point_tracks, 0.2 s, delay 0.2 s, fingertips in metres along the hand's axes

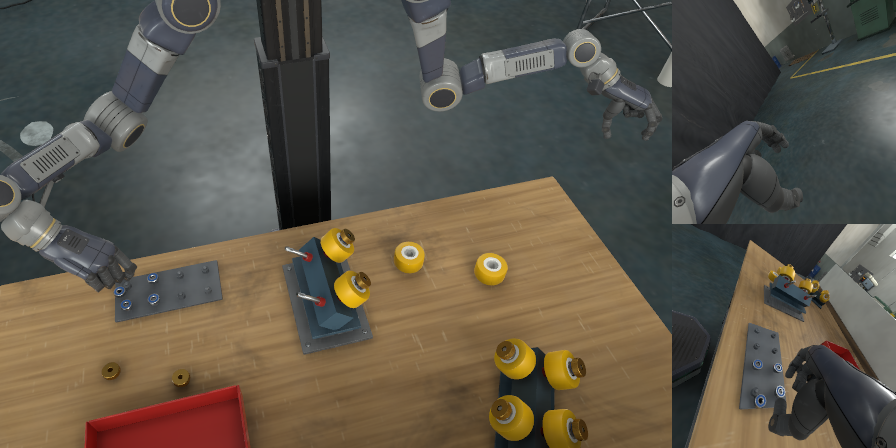R -410 99 971, 7 65 75, 98 11 -19, 19, tips 17 23 106, 17 71 108, 6 43 74, -10 40 66, -21 39 60. L 667 -208 1213, 21 73 65, -94 -5 35, 62, tips 15 -8 124, 24 -85 125, 6 -85 125, -10 -40 67, -21 -39 59. Base. Camera 870, 0 -65 -76
0: (83.5, 235.7, 0.880)
1: (101.9, 275.8, 0.974)
2: (121.0, 278.7, 0.967)
3 thumb: (0.017, 0.023, 0.106)
4 index: (0.017, 0.071, 0.108)
5 middle: (0.006, 0.043, 0.074)
6 ring: (-0.010, 0.040, 0.066)
7 little: (-0.021, 0.039, 0.060)
10: (634.3, 84.9, 1.135)
11: (606.0, 132.4, 1.227)
12: (646.2, 131.9, 1.199)
13 thumb: (0.015, -0.008, 0.124)
14 index: (0.024, -0.085, 0.125)
15 middle: (0.006, -0.085, 0.125)
16 ring: (-0.010, -0.040, 0.067)
17 little: (-0.021, -0.039, 0.059)
base: (0.000, 0.000, 0.000)

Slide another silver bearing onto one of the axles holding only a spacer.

0: (87.6, 247.1, 0.909)
1: (104.7, 285.5, 1.002)
2: (123.3, 288.2, 0.995)
7 little: (-0.021, 0.039, 0.059)
10: (634.4, 84.9, 1.135)
11: (606.0, 132.5, 1.227)
12: (646.3, 132.0, 1.199)
13 thumb: (0.015, -0.009, 0.124)
14 index: (0.024, -0.084, 0.125)
16 ring: (-0.010, -0.040, 0.066)
